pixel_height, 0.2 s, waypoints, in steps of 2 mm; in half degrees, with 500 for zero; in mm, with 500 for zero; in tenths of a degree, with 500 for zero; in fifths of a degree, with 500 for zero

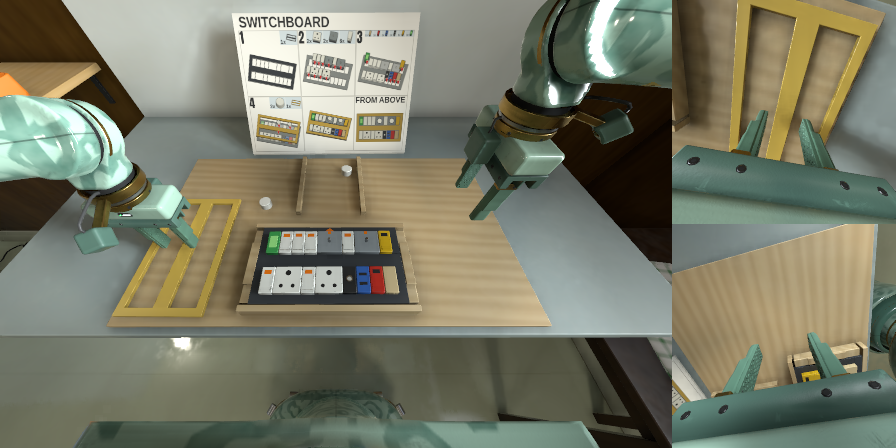R 220 270 248, 0 100 0, 0 0 -100, 60. L -290 351 213, 0 100 0, -100 0 1, 42. Base. Head 0 54. Camera 1198, 0 81 58, 100 0 0

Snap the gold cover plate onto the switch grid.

R471195464 L181244415500500500500 B500500500
